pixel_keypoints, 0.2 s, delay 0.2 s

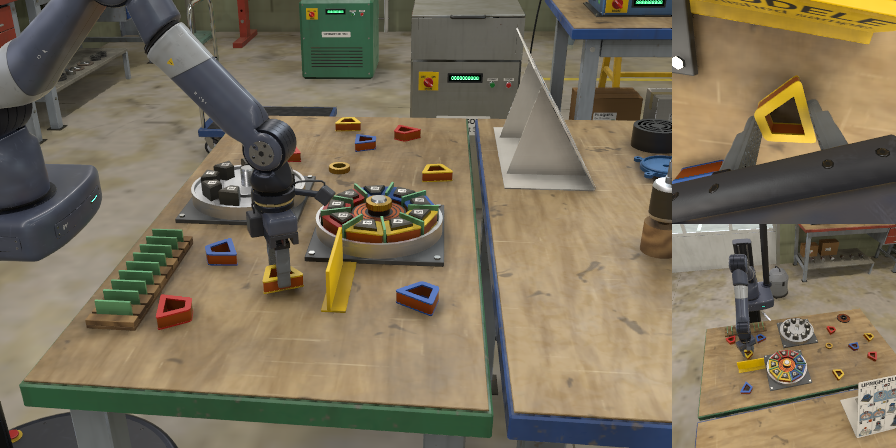R -95 80 1253, 3 90 43, 31 40 -86, 52. Base. Camera 641, -3 -90 -43

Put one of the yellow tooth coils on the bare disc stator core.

R430411555431495549440517557 B500500500
